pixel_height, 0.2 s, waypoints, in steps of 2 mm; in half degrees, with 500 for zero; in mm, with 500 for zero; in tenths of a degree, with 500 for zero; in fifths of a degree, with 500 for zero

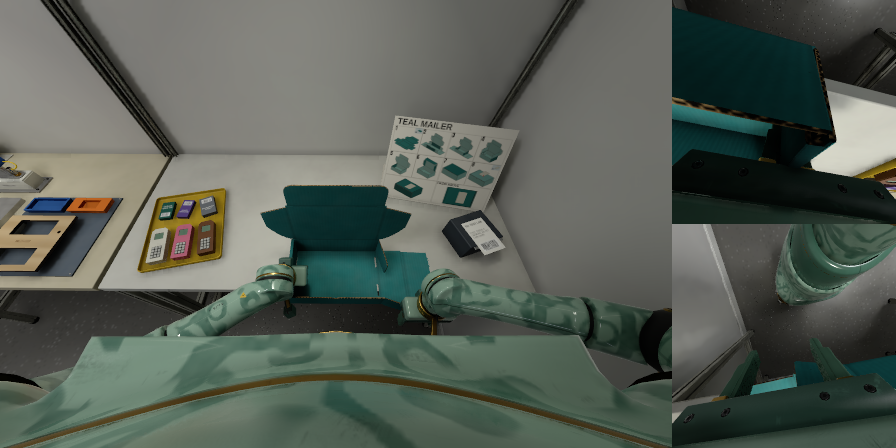R 214 659 115, -1 100 -7, -100 -1 0, 70. L -131 660 259, 0 87 49, -100 0 0, 9. Base. Head 0 57. Camera 1547, 0 84 54, 100 0 0

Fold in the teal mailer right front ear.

R415308443499500500500 L292269441501500500491 B500500500
